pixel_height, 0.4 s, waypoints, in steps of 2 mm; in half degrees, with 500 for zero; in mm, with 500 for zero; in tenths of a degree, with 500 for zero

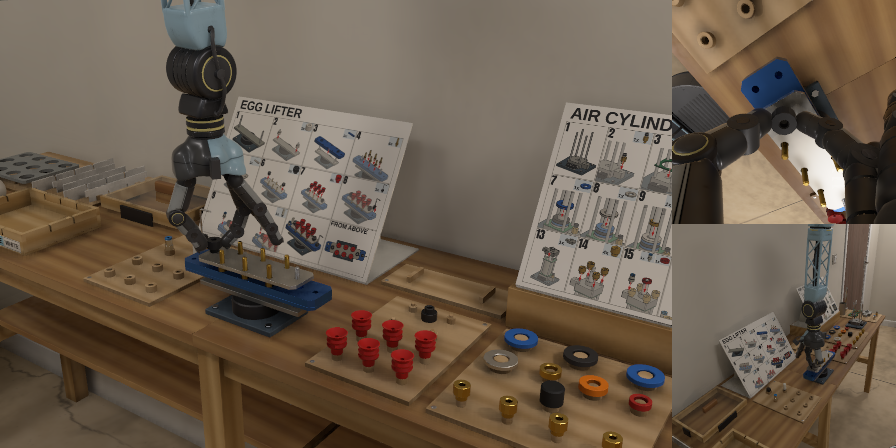R -207 484 1184, 0 100 0, 94 0 35, 20, tips 0 -23 175, 30 103 173, 0 21 178, -30 100 175. Base. Camera 1381, 0 36 93, 100 1 0

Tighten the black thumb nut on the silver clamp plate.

R213236449500500500507t500496500i500503499m500504500r500505497 B500500500
